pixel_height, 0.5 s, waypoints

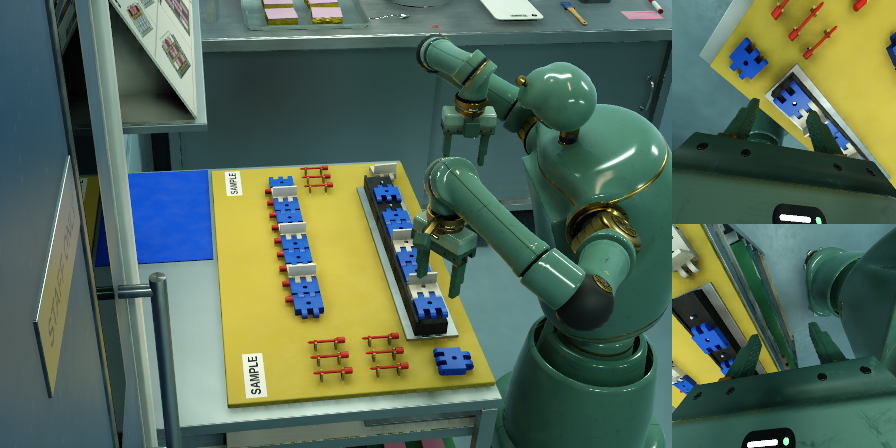R 317 942 1683, 0 100 0, 100 0 4, 67. L 218 945 1241, 0 100 0, -67 0 74, 66. Base. Camera 1083, 2 56 83, 100 -4 0

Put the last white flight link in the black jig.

R435148140500492500505 L451303127499550499506
